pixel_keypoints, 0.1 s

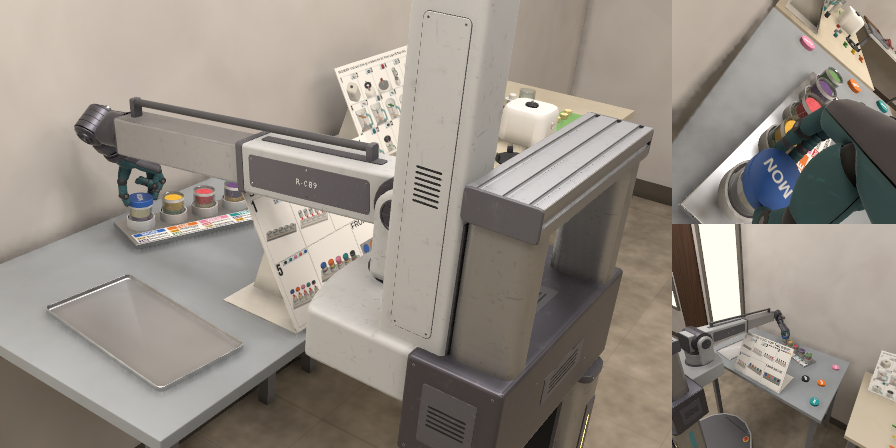R -449 -63 1961, -6 90 43, 72 -26 65, 51, tips 15 12 122, 25 79 123, 6 78 123, -8 28 65, -17 31 57. Base. Camera 914, 6 -90 -44

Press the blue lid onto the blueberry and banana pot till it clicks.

R304387501295463503317455498t501522496i497486498m500488497r500500498l500500501 B500500500
